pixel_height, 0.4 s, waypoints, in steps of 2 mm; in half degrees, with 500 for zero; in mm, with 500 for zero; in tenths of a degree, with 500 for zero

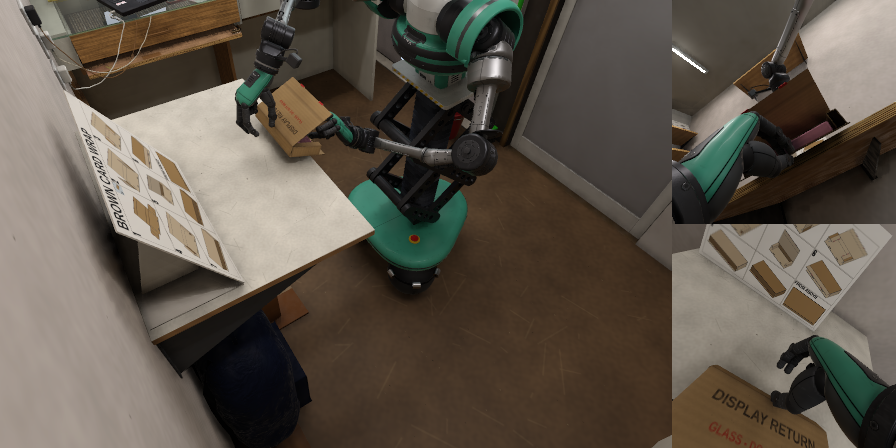R -189 676 887, 13 99 -8, -83 6 -56, 34, tips 13 20 125, 24 69 125, 6 69 125, -10 40 66, -21 39 60. L -90 743 946, -89 6 -46, 5 100 4, 0, tips 14 -39 125, 24 -50 125, 6 -53 124, -10 -43 56, -22 -41 51. Base. Camera 1694, 0 77 64, 100 1 0

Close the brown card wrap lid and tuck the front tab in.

R262126508500500500506t501496501i500500500m500500500r500500500l500500500 L302133476500500500500t506466483i496515492m500507498r500500500l501501500 B500500500
